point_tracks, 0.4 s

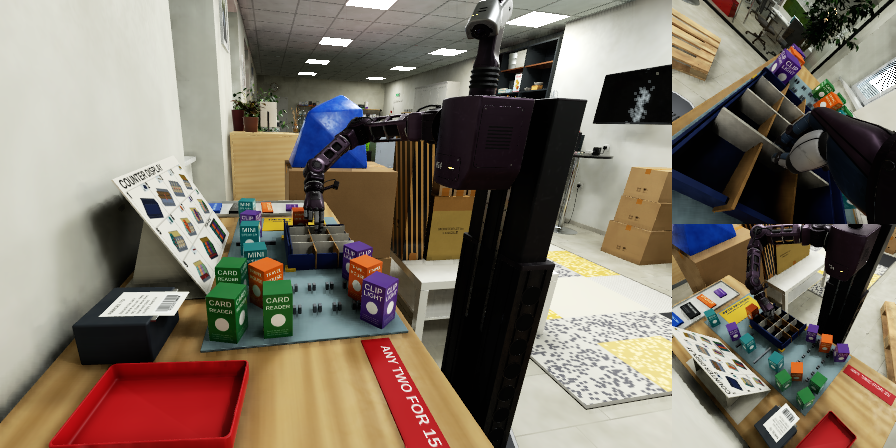R -58 14 1021, -5 97 22, 12 22 -97, 0, tips 13 33 104, 21 44 106, 5 45 105, -9 36 47, -18 35 42. Base. Camera 386, 4 -95 -30
0: (318.2, 189.6, 0.995)
1: (316.6, 226.6, 1.031)
2: (317.0, 228.1, 1.012)
3: (0.013, 0.033, 0.104)
4: (0.021, 0.044, 0.106)
5: (0.005, 0.045, 0.105)
6: (-0.009, 0.036, 0.047)
7: (-0.018, 0.035, 0.042)
base: (0.000, 0.000, 0.000)

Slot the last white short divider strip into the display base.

0: (318.1, 191.4, 0.997)
1: (316.4, 228.2, 1.032)
2: (316.8, 229.8, 1.013)
3: (0.015, 0.045, 0.100)
4: (0.019, 0.037, 0.103)
5: (0.005, 0.041, 0.103)
6: (-0.009, 0.035, 0.047)
